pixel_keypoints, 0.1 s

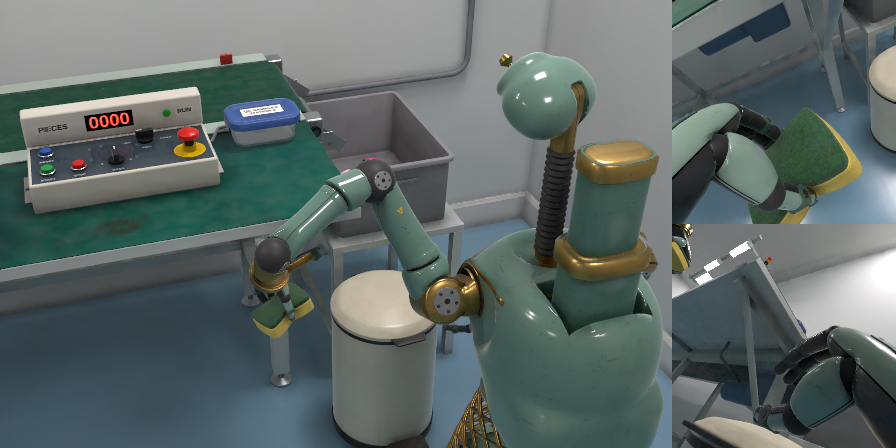R 236 199 1889, -97 17 17, -22 -90 -37, 34, tips 13 16 104, 18 63 105, 3 62 105. L -96 146 1545, 30 76 57, 62 30 -73, 39, tips 12 -12 105, 18 -63 106, 4 -63 106. Camera 1602, -1 -84 -54

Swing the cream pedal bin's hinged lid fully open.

R664637506611667506606631505t500500500i500500500m500500500 L420563507451644511438630503t501491499i500504500m500504499
